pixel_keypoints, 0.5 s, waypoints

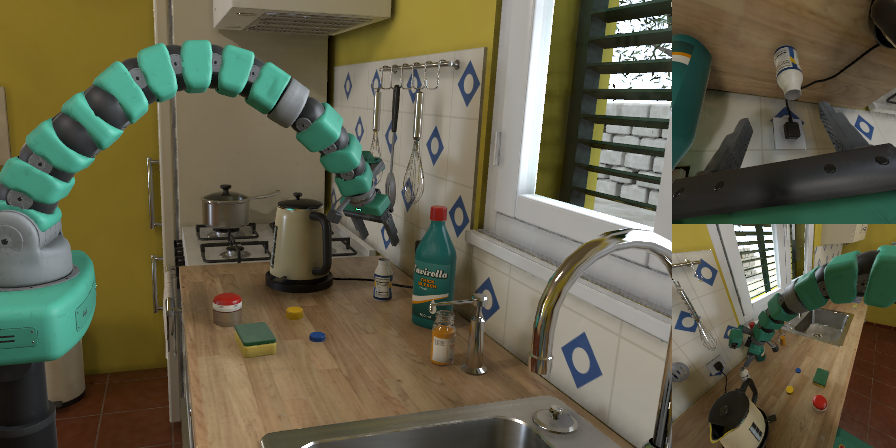R 101 30 1375, 34 73 59, -75 -16 64, 79. Camera 496, 3 -98 -22

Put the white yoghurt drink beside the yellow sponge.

R529505530561562536526551529
